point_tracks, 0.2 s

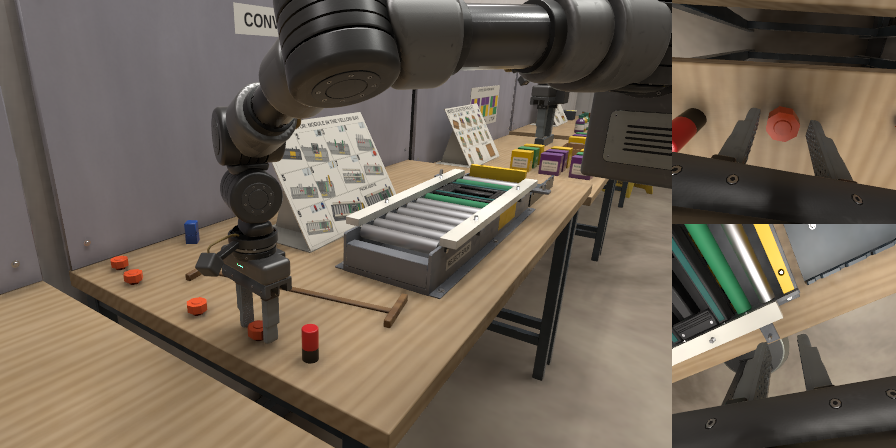R 553 -244 1231, -1 94 33, 73 -22 65, 30. L -117 154 699, 0 94 33, -70 -24 68, 51. Base. Camera 1214, 1 -95 -33
0: (549.6, 84.4, 1.192)
1: (538.3, 132.2, 1.215)
2: (546.5, 130.5, 1.247)
10: (253.2, 251.2, 0.660)
11: (244.4, 315.8, 0.723)
12: (271.6, 333.9, 0.675)
base: (0.000, 0.000, 0.000)

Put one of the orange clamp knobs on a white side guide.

10: (254.0, 253.7, 0.661)
11: (245.1, 317.9, 0.724)
12: (272.2, 336.1, 0.677)
